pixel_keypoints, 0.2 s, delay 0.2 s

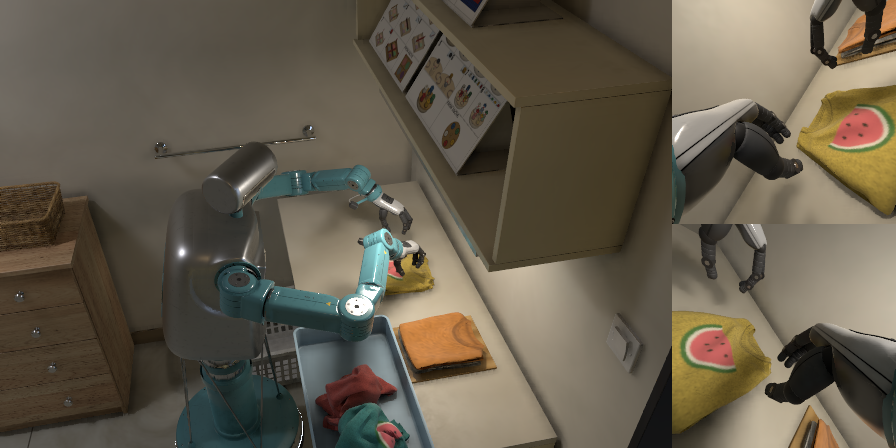R 227 136 1913, 17 73 66, 78 -51 36, 39, tips 15 20 124, 21 74 125, 4 74 125. L 202 19 2069, 19 81 55, -93 -2 36, 39, tips 15 -20 125, 21 -74 126, 4 -74 126. Base. Camera 1378, -3 -80 -60

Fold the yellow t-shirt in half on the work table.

R536536509541579514558559506t500496500i500503500m500503500 L527482499532527497551520494t500504500i500498500m500498500 B500500500
